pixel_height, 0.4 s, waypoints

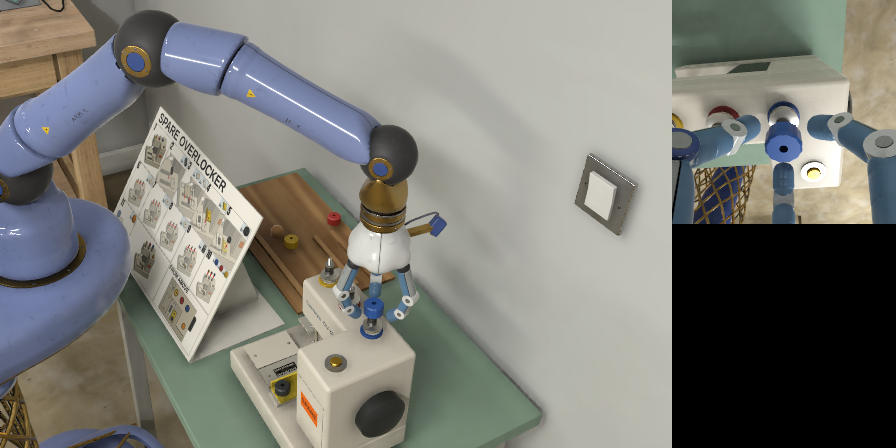R 86 772 824, 0 100 0, -7 0 -100, 42, tips 0 -29 146, 25 15 147, -25 14 146. Base. Camera 1037, 2 61 79, 100 -4 0

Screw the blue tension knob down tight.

R373302266500400500502t500499500i500500500m500500500
